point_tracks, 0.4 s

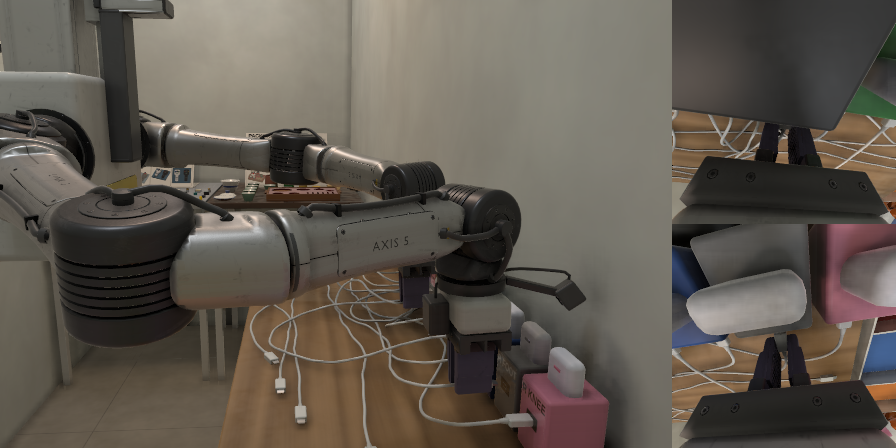R 146 166 577, 4 98 21, 8 21 -97, 12. L 121 114 823, 4 98 21, 8 21 -98, 15. Base. Camera 333, 1 -98 -21
0: (469.7, 269.9, 0.551)
1: (464.0, 368.3, 0.592)
2: (473.5, 382.6, 0.561)
10: (411.8, 220.7, 0.798)
11: (415.4, 300.0, 0.806)
12: (410.5, 292.4, 0.840)
base: (0.000, 0.000, 0.000)

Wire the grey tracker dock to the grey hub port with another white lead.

0: (472.3, 270.1, 0.552)
1: (468.4, 371.4, 0.587)
2: (474.7, 380.2, 0.567)
10: (413.9, 221.4, 0.799)
11: (416.4, 299.0, 0.814)
12: (413.5, 294.5, 0.834)
